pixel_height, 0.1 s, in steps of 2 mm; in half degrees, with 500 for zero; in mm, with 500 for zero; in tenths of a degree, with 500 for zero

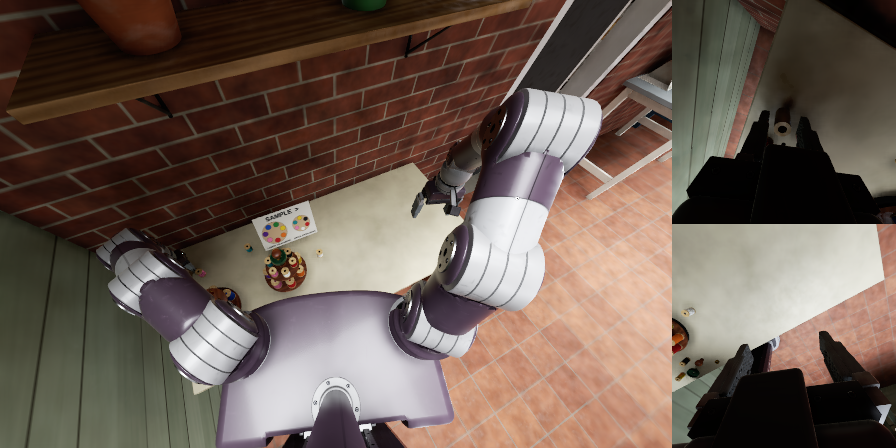R 296 610 406, 0 100 0, 100 0 10, 94. L -599 909 313, 0 100 1, 78 0 63, 40. Base. Camera 1742, 0 86 51, 100 0 0

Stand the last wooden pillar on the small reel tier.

R430210566 L185271417500500500479 B500500500
